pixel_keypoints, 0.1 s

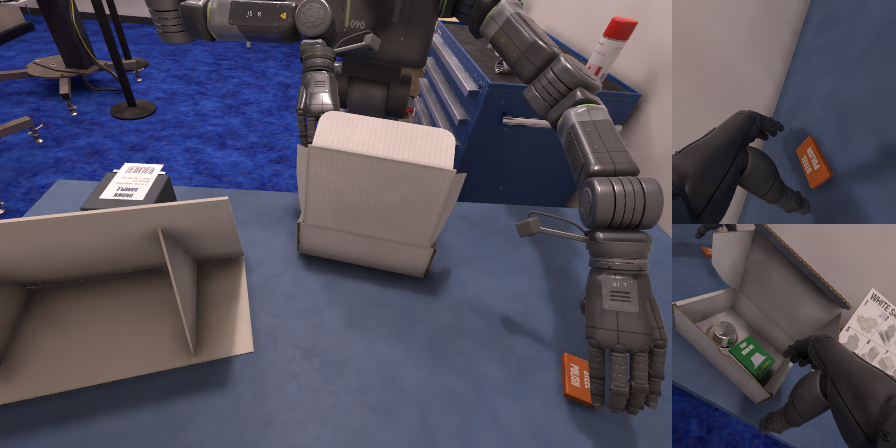R -15 -149 682, 0 77 64, 4 64 -77, 89, tips 15 -5 124, 21 99 126, 4 99 125, -12 99 121, -27 97 106. L 364 192 480, 29 82 50, 42 -58 70, 96, tips 15 11 123, 21 -104 125, 4 -104 125, -13 -105 122, -28 -103 103. Base. Camera 503, 8 -72 -69

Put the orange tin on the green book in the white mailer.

R450284509456360508465396503m500500500r500500500l500502499 L767614504756658498766762503i500500499m500500500r500500500l500500500 B500500500
